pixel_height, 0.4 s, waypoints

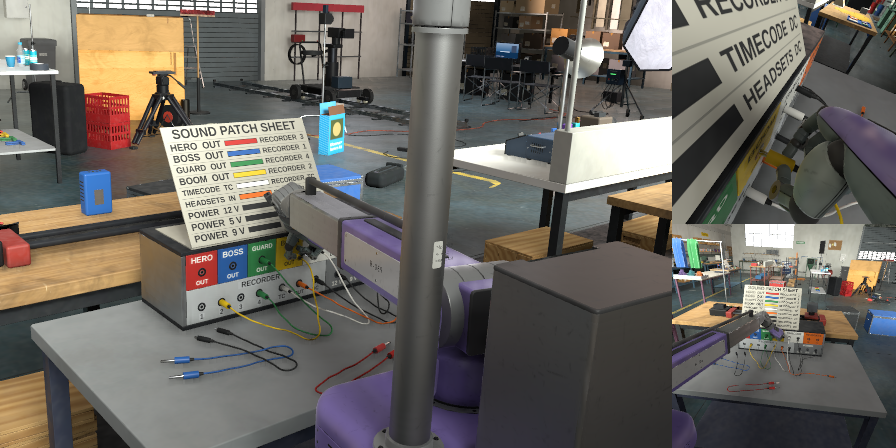R -78 619 1785, -31 93 22, 76 10 65, 0, tips 16 37 104, 19 59 104, 7 33 70, -8 29 64, -17 31 56. Base. Camera 751, 1 28 96, 100 -4 0

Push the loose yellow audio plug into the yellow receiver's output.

R292258132500500500500t504519484i504482488m500500500r500500499l500500501 B500500500
